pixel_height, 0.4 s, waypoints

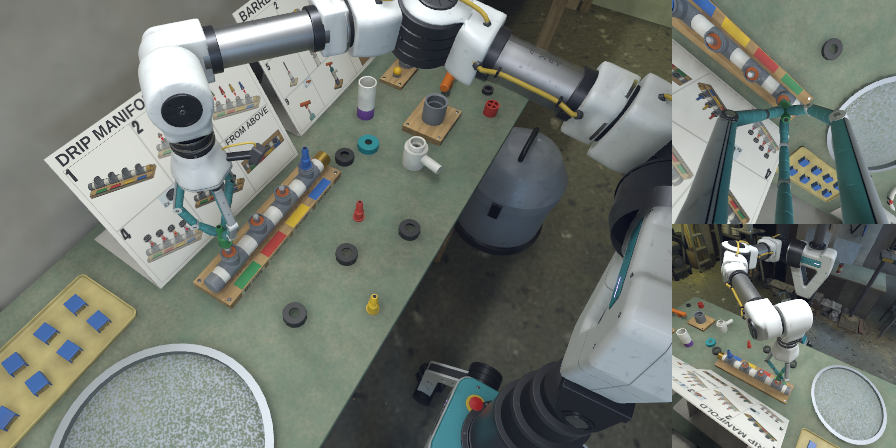R -187 679 462, 0 100 0, -36 0 -93, 8, tips 0 -7 199, 9 6 199, -11 7 200. Base. Camera 827, 1 82 57, 100 -1 0

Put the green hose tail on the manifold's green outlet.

R222230141500500501492t500509497i485493494m515492494 B500500500
